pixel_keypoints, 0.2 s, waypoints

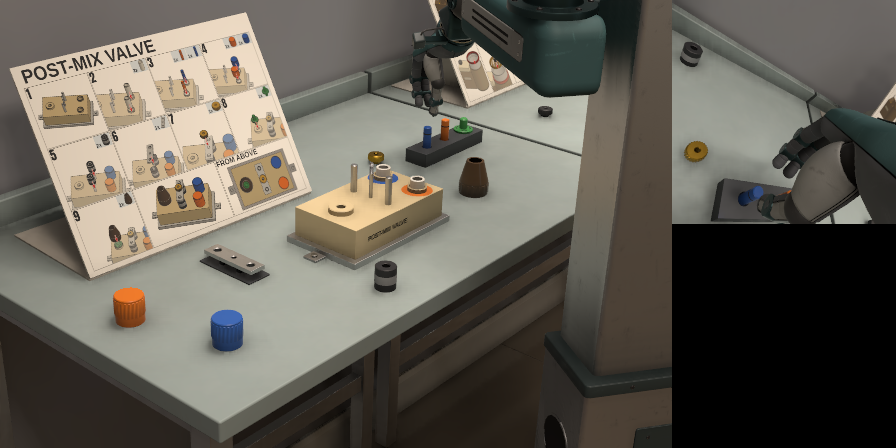R 154 -202 1877, -1 90 43, -33 -41 85, 30, tips 15 24 124, 21 69 125, 4 69 125. Base. Camera 731, 1 -90 -43

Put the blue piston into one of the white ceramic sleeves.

R593235505594344507584332503t500504500i500495500m500495500 B500500500
